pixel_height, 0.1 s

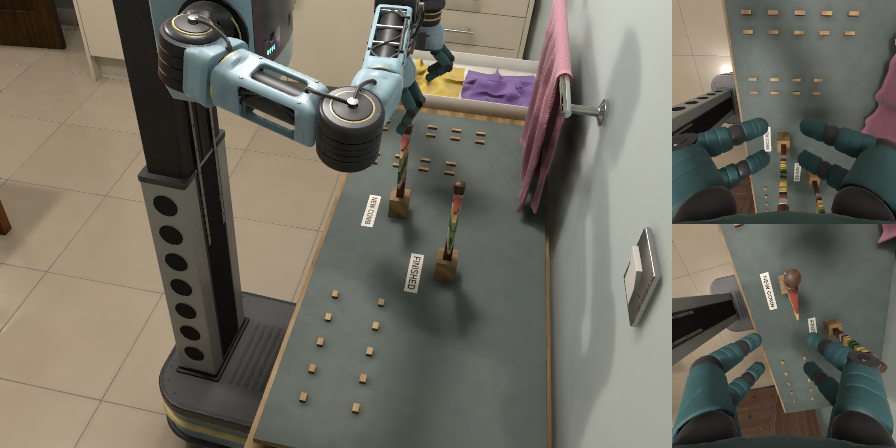R 110 680 1075, 1 100 0, 90 -1 -43, 45, tips 18 -31 131, 19 31 131, -19 30 131, -19 -30 131. L 194 729 1315, 0 100 0, 98 0 -22, 26, tips 19 21 109, 19 -21 109, -19 -21 109, -19 21 109. Base. Camera 976, 1 66 75, 100 -2 0

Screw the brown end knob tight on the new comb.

R382124299500484501499t500500500i500500500m500499500r500500500 L418078247500500500501t500500500i500500500m500500500r500500500 B500500500
